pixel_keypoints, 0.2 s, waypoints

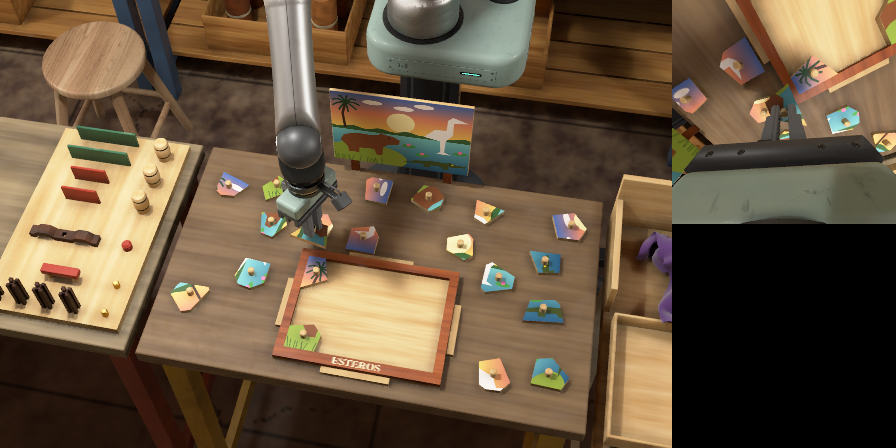R -43 5 1733, 8 60 80, -61 66 -44, 11. Base. Camera 1480, -5 -58 -81

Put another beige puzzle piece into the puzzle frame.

R469440500480495499470509501 B500500500
